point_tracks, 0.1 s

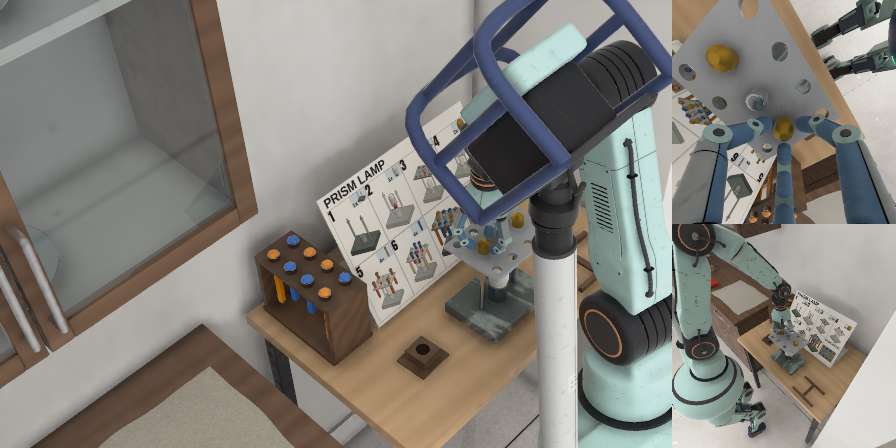R 278 30 1722, 9 71 70, -40 67 -63, 32, tips 0 -24 146, 21 12 147, -21 12 146. Base. Camera 2231, -9 -71 -70
0: (485.6, 192.1, 1.638)
1: (487.9, 229.8, 1.738)
2: (479.6, 248.8, 1.705)
3: (0.000, -0.024, 0.146)
4: (0.021, 0.012, 0.147)
5: (-0.021, 0.012, 0.146)
base: (0.000, 0.000, 0.000)

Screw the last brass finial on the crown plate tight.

0: (485.7, 192.9, 1.639)
1: (481.7, 230.1, 1.742)
2: (485.8, 250.1, 1.704)
4: (0.020, 0.012, 0.147)
